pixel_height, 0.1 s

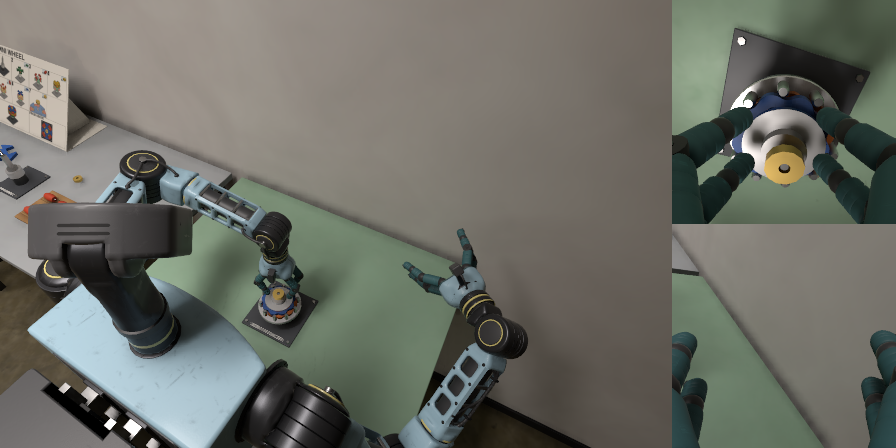R 236 683 524, -30 20 93, 83 -42 36, 112, tips 19 -66 131, 19 66 131, -19 66 131, -19 -66 131. L -119 899 579, 0 100 0, 98 0 -19, 42, tips 19 29 131, 19 -29 131, -19 -30 131, -19 29 131. Base. Camera 997, 2 75 67, 100 -3 0

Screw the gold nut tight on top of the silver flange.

R437255314500500500500t500500500i500500500m500500500r500500500 L275286098500423500500t500500500i500500500m500500500r500500500 B500500500
